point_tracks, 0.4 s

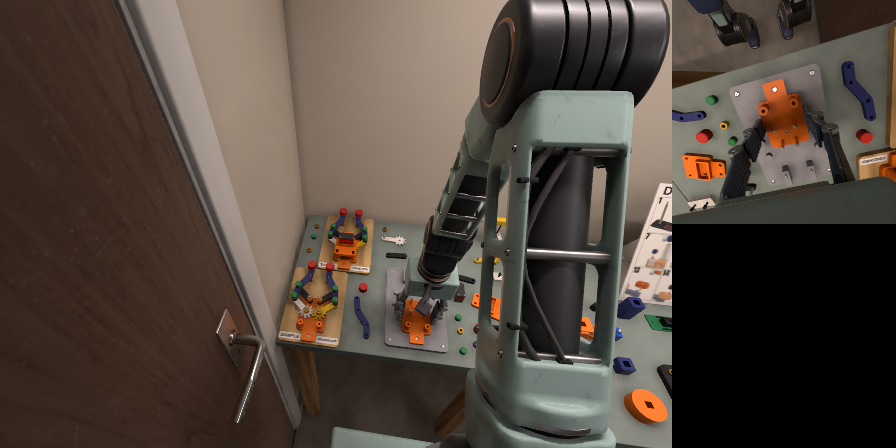R 192 215 766, 0 69 73, -99 -10 10, 67. Base. Camera 1537, 0 -69 -73
0: (426.4, 285.8, 0.679)
1: (434.8, 315.8, 0.761)
2: (397.6, 311.2, 0.770)
base: (0.000, 0.000, 0.000)

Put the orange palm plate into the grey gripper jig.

0: (426.3, 286.3, 0.679)
1: (437.8, 316.4, 0.761)
2: (394.6, 311.1, 0.771)
